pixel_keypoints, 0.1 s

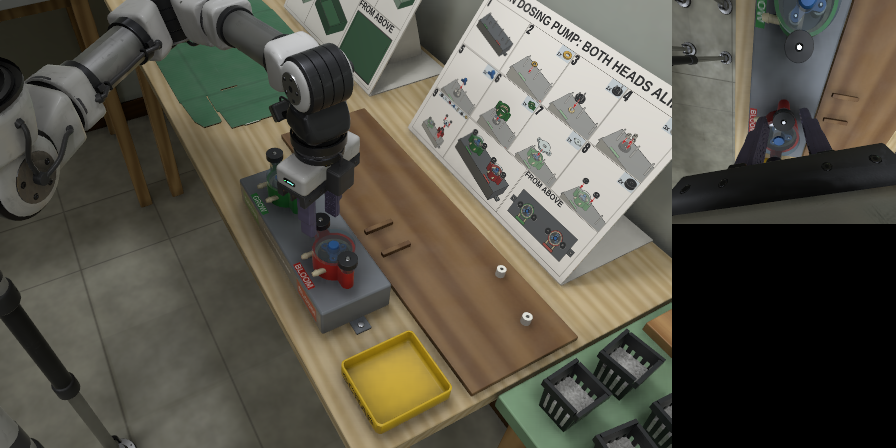R -21 -10 822, 0 68 73, 63 -57 53, 40. Base. Camera 706, 0 -68 -73

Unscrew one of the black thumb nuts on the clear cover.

R481392501479497514488485488 B500500500
